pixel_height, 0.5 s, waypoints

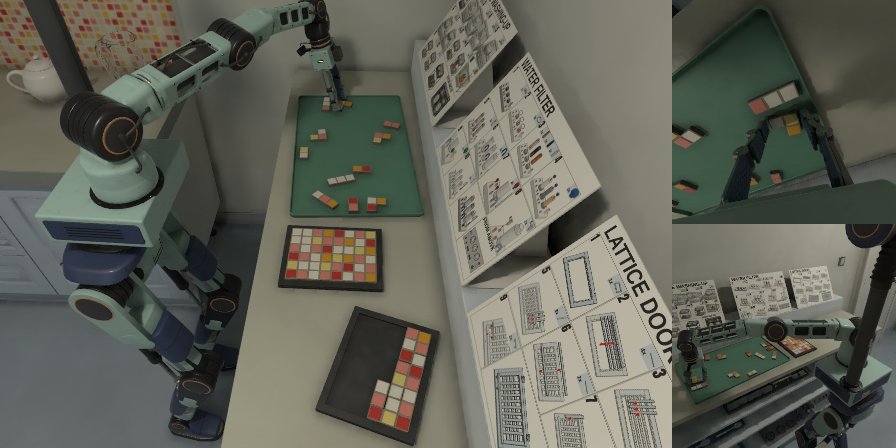R 13 800 1314, 28 96 -7, 24 0 97, 57. Base. Camera 835, 1 73 69, 100 -1 0

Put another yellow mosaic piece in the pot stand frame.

R337098032501500501485 B500501500
